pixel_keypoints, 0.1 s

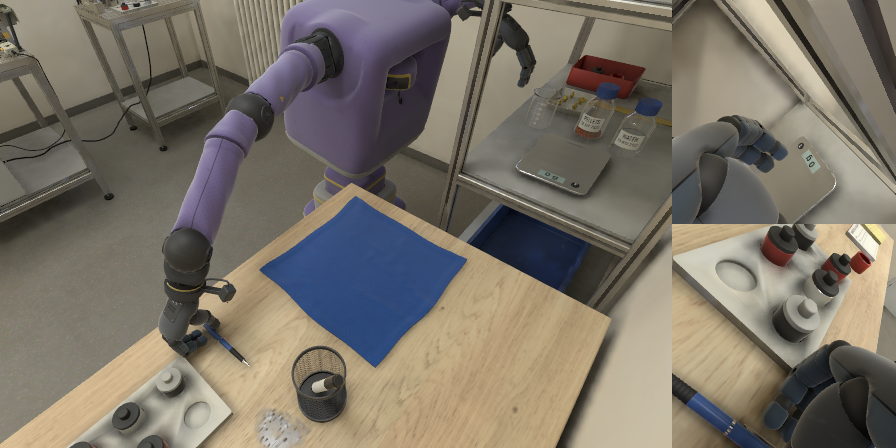R -254 214 717, 18 55 82, -64 70 -32, 17, tips 16 5 106, 26 38 99, 7 38 99. L 377 -342 871, 3 71 70, -75 -45 49, 83, tips 17 11 104, 26 -92 107, 7 -92 107. Camera 1553, -3 -71 -70

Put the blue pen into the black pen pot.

R329635501368662498359676505t501519499i500504504m500499501 L680189500643266500686284500
